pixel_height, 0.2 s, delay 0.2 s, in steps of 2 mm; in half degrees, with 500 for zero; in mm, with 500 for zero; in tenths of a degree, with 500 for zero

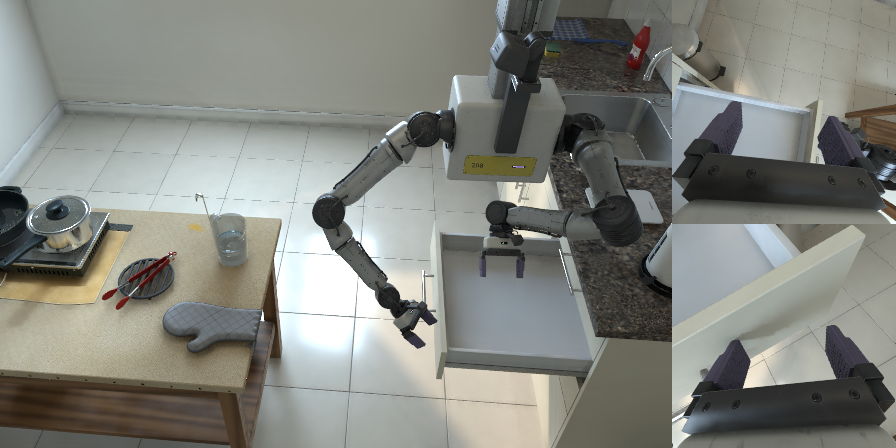R 289 1548 1197, 71 59 -37, -46 0 -89, 94. L 479 1269 1192, -3 71 -71, -100 0 4, 94. Base. Camera 2231, 0 67 74, 100 0 0

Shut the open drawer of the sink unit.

R460334342500501499501 L502272481500500500500 B500500500
